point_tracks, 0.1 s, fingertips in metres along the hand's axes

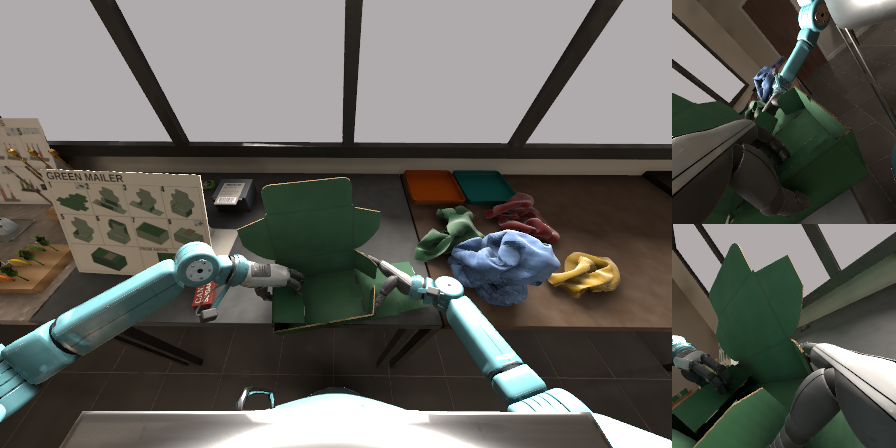R 63 166 611, -93 38 -3, -32 -74 59, 96, tips 6 -29 114, 26 139 101, 4 135 117. L -129 175 567, 13 62 77, -96 29 -7, 50, tips 15 -12 125, 21 -77 125, 4 -78 125. Base. Head 0 49. Camera 1453, 0 -66 -75
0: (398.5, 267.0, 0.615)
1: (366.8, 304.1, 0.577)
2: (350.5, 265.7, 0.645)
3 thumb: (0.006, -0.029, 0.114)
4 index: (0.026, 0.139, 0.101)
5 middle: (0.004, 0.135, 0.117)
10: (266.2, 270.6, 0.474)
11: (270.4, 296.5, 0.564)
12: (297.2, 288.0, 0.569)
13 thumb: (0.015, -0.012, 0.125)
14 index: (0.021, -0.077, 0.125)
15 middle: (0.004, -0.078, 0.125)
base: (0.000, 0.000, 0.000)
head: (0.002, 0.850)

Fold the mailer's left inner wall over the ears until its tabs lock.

0: (398.4, 267.0, 0.615)
1: (366.7, 304.1, 0.578)
2: (350.4, 265.6, 0.646)
3 thumb: (0.005, -0.029, 0.114)
4 index: (0.026, 0.140, 0.101)
10: (266.8, 271.1, 0.476)
11: (273.9, 296.1, 0.566)
12: (294.5, 289.6, 0.570)
13 thumb: (0.016, -0.019, 0.124)
14 index: (0.021, -0.075, 0.125)
15 middle: (0.004, -0.075, 0.125)
head: (0.004, 0.849)
